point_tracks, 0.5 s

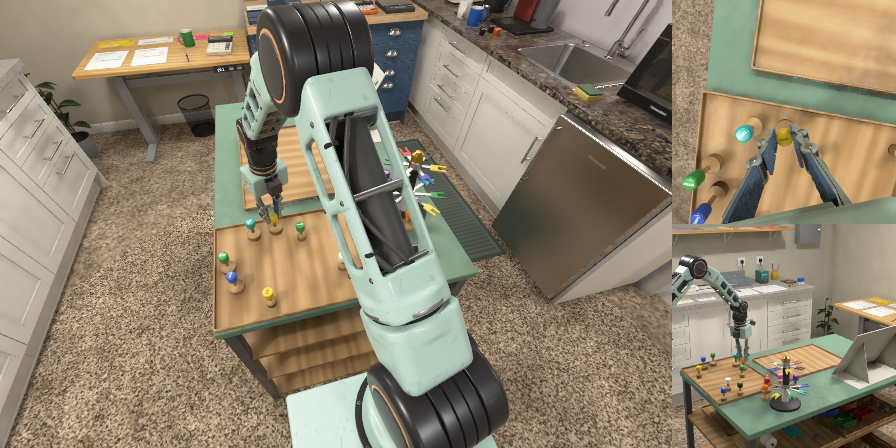R -181 -29 838, -7 58 81, 77 -49 41, 25. Base. Head -15 50. Camera 703, 0 -64 -77
0: (265.7, 183.8, 0.740)
1: (264.0, 216.7, 0.829)
2: (277.6, 209.1, 0.847)
base: (0.000, 0.000, 0.000)
head: (-0.261, 0.872)

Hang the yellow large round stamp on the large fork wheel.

0: (261.6, 162.5, 0.689)
1: (260.9, 199.6, 0.779)
2: (274.1, 192.7, 0.795)
head: (-0.260, 0.871)
